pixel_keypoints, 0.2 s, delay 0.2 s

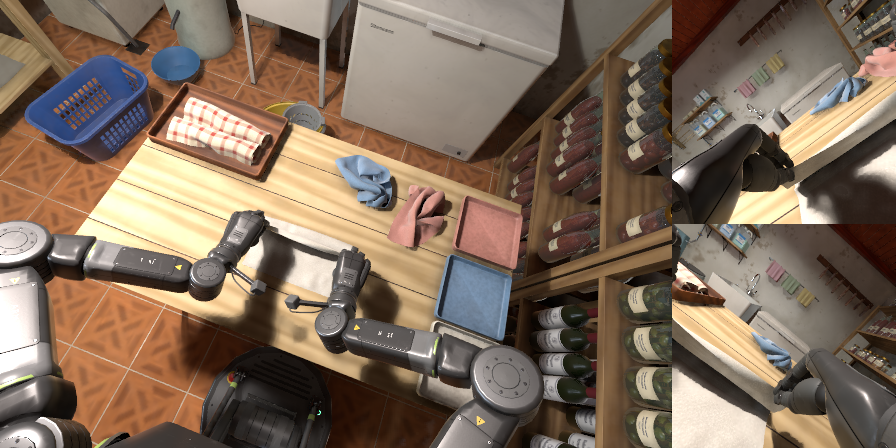R 26 89 826, 6 -10 99, 29 -95 -12, 0, tips 15 41 126, 21 48 125, 3 51 127, -13 47 122, -28 49 109. L -189 7 837, 11 -9 99, -39 91 13, 0, tips 15 -40 126, 21 -54 127, 4 -52 126, -12 -47 122, -28 -49 109. Base. Camera 858, 9 -38 -92

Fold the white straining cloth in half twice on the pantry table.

R507574499507561499509550498t502524491i499488495m501491496r500501500l500501500 L407517499424512499427502499t502476491i499514495m501507497r500500500l500499500 B500500500
